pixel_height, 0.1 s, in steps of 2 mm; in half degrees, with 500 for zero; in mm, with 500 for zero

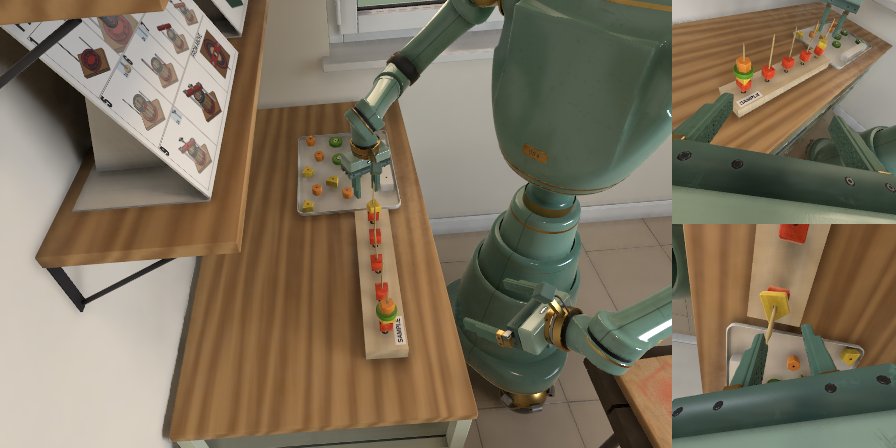R 23 830 916, 0 100 0, -89 0 -46, 40. L 232 747 502, -61 45 65, 73 0 68, 110. Camera 1719, -5 72 69, 100 6 0

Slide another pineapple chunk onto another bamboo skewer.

R365188444500500500500 L491303486
